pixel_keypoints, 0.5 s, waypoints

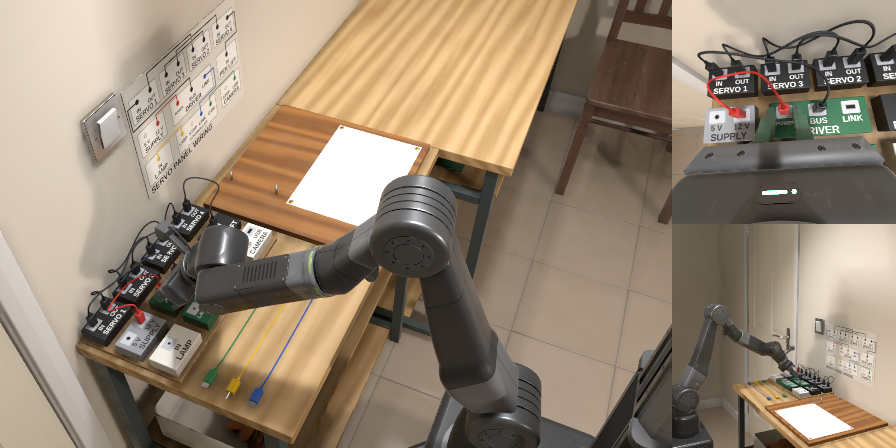R -316 122 1250, -60 34 73, 40 -66 64, 24. Base. Camera 1045, 1 -69 -72

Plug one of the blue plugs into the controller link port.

R388534442349592436367576442 B500500500
